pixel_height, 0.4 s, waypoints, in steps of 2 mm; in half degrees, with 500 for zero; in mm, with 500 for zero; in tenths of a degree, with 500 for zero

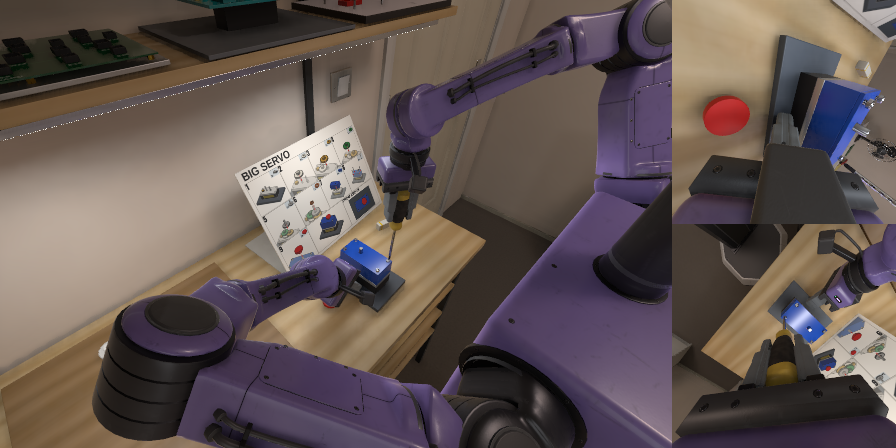R 130 418 486, 0 100 -1, -98 0 -19, 30. L 49 634 459, 42 77 48, 52 -64 57, 0. Base. Camera 1523, 0 68 73, 100 -1 0

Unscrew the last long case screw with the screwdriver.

R397211553500590500491 L353286442499500500501 B500500500
